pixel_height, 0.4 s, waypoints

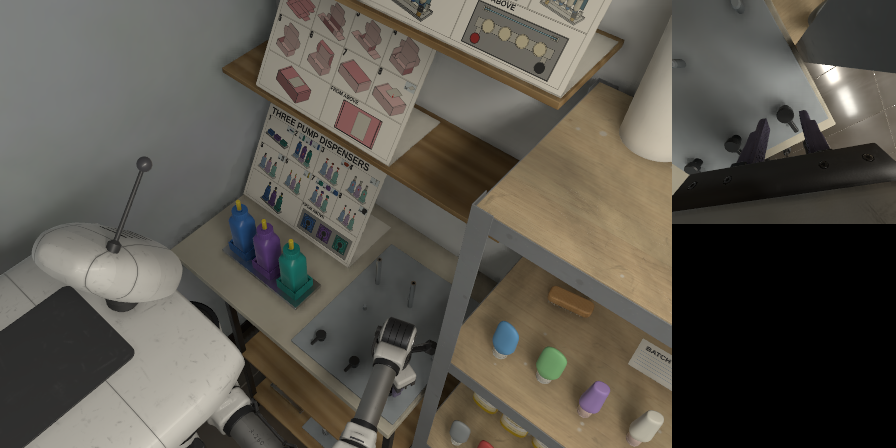R 119 1365 631, -1 100 0, 47 1 -88, 42. Base. Camera 1423, 0 78 63, 100 1 0

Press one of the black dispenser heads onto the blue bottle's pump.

R390384050499499499500
